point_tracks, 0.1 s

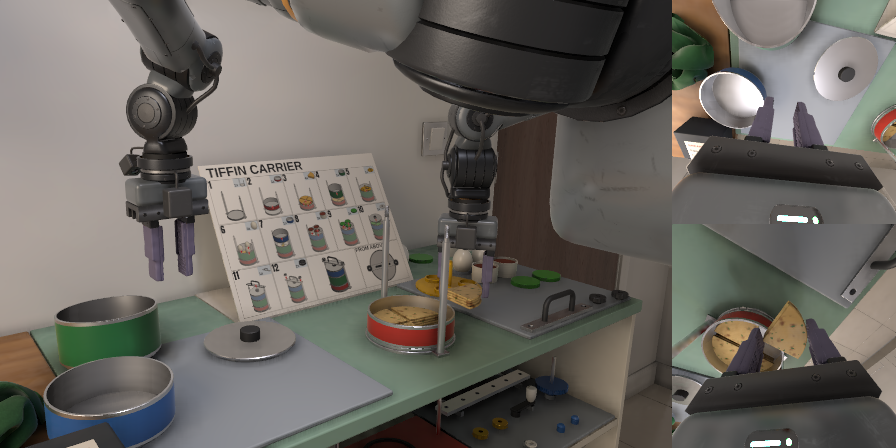R 219 108 1017, -1 97 22, 96 7 -25, 60. L -224 59 806, -1 97 23, 80 -13 59, 30. Base. Camera 414, 1 -97 -23
0: (467.2, 217.4, 0.990)
1: (439.6, 283.7, 1.027)
2: (487.3, 288.1, 1.007)
10: (165.3, 179.0, 0.778)
11: (187.3, 263.6, 0.820)
12: (151.9, 269.9, 0.791)
base: (0.000, 0.000, 0.000)

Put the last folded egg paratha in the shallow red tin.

0: (450.2, 220.3, 0.973)
1: (423.7, 287.5, 1.010)
2: (469.7, 292.1, 0.990)
10: (165.2, 178.9, 0.778)
11: (187.2, 263.5, 0.821)
12: (151.9, 269.8, 0.791)
